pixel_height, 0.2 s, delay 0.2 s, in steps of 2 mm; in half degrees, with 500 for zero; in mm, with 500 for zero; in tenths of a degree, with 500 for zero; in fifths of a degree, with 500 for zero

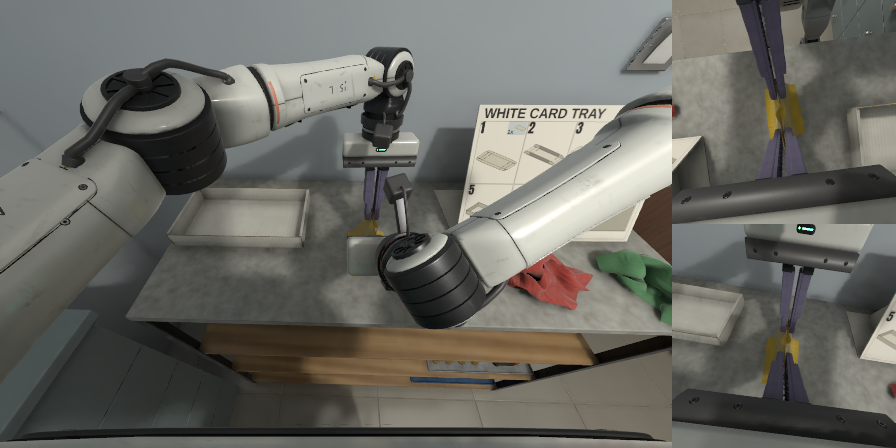R 79 361 272, -1 72 69, 100 0 1, 3. L 79 363 354, 1 99 -16, -100 1 -1, 6. Base. Head 0 49. Camera 1353, 0 75 66, 100 0 0

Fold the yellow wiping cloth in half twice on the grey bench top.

R377227512500493500497 L370198511500493501501 B500500500 E501500
